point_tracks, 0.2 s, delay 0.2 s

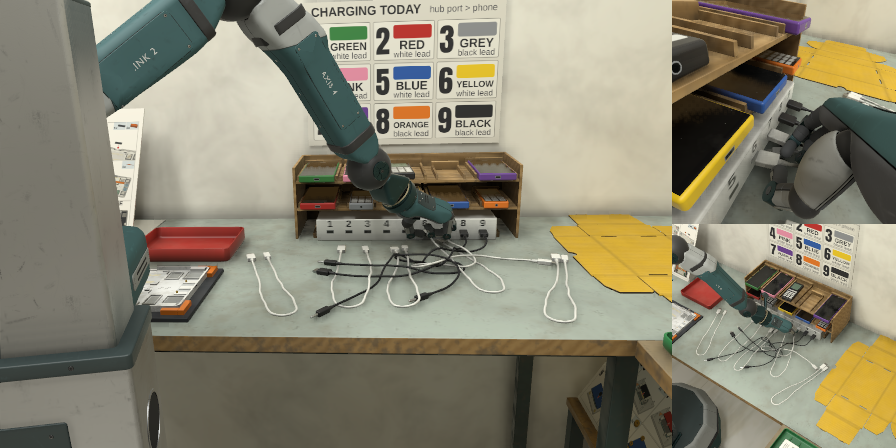R 182 28 1092, 6 65 76, 100 -1 -8, 4, tips 17 32 107, 18 59 108, 6 43 74. Base. Camera 1178, -3 -96 -29
0: (431.9, 195.0, 1.001)
1: (421.4, 237.2, 1.092)
2: (433.9, 237.2, 1.091)
3: (0.017, 0.032, 0.107)
4: (0.018, 0.059, 0.108)
5: (0.006, 0.043, 0.074)
base: (0.000, 0.000, 0.000)

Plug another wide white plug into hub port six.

0: (432.2, 195.0, 1.001)
1: (422.7, 237.2, 1.093)
2: (433.0, 237.1, 1.091)
3: (0.018, 0.038, 0.104)
4: (0.019, 0.049, 0.105)
5: (0.006, 0.043, 0.072)
